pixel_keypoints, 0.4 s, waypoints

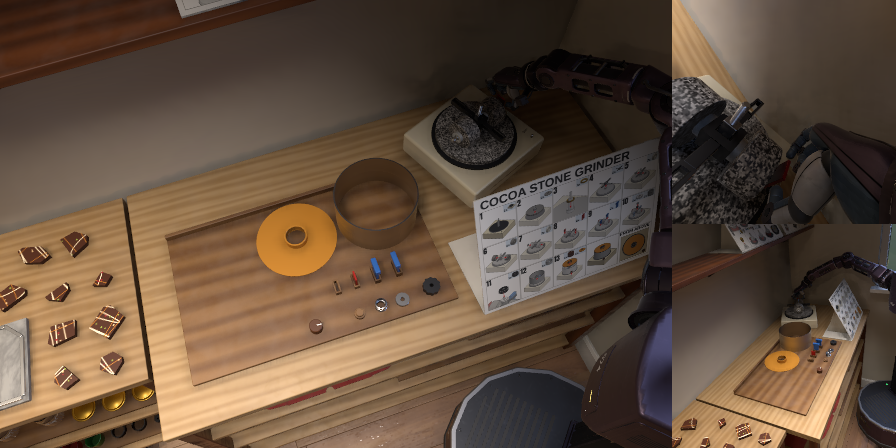R 400 -301 1281, 7 46 89, -60 -69 40, 23, tips 14 15 90, 13 64 91, 5 37 62, -8 34 54, -18 33 48. Base. Camera 1156, -7 -47 -88

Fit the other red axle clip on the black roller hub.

R676250482669312484659298482t500500500i500501501m500500501r500500501l500500502
